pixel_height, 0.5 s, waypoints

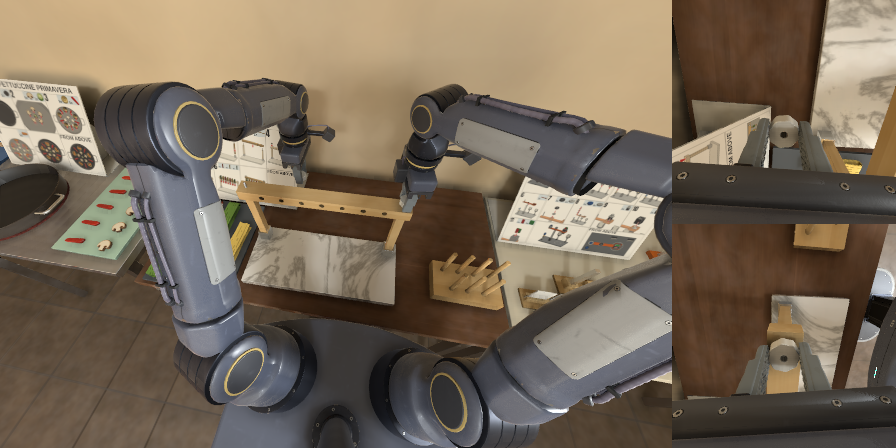R 165 449 366, 0 100 1, -2 1 -100, 31. L -102 513 514, 0 100 1, -18 1 -98, 30. Base. Camera 731, 0 83 56, 100 0 0

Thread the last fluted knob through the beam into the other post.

R405200283500500500489 L267163301499524501489 B500500500
